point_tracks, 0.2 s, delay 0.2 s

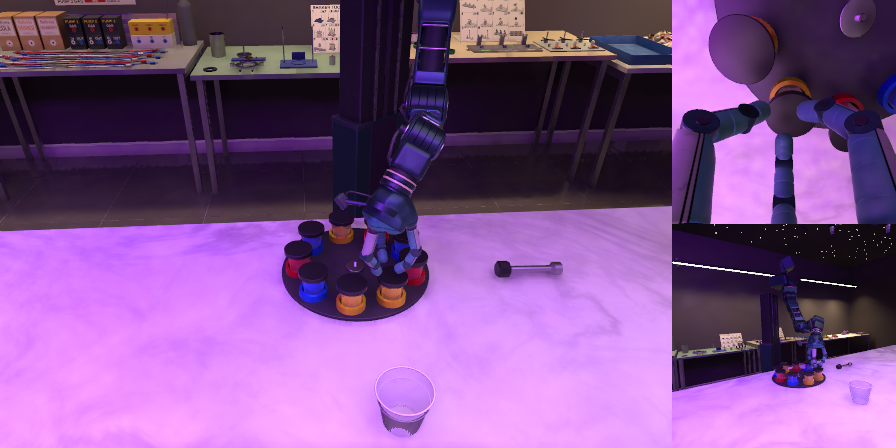R 96 75 941, 0 85 53, 75 -35 56, 30, tips 0 -23 152, 20 11 152, -20 12 152. Base. Camera 671, 0 -84 -54
0: (389.4, 207.9, 0.877)
1: (376.3, 267.4, 0.927)
2: (394.4, 257.3, 0.955)
3: (0.000, -0.023, 0.152)
4: (0.020, 0.011, 0.152)
5: (-0.020, 0.012, 0.152)
base: (0.000, 0.000, 0.000)

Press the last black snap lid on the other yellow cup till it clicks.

0: (396.2, 218.0, 0.891)
1: (382.7, 275.8, 0.942)
2: (401.0, 265.4, 0.969)
3: (0.000, -0.024, 0.152)
4: (0.020, 0.012, 0.152)
